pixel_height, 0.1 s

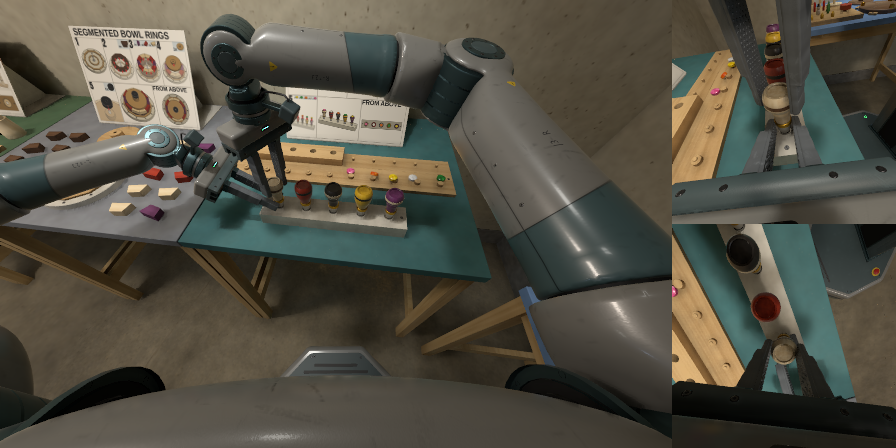R -145 369 387, 0 100 0, -60 0 -80, 39. L -153 423 388, 84 53 -11, -13 0 -99, 26. Base. Camera 472, 0 80 60, 100 0 0

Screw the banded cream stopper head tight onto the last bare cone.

R274186098500576500461 L275200046500500501490 B500500500
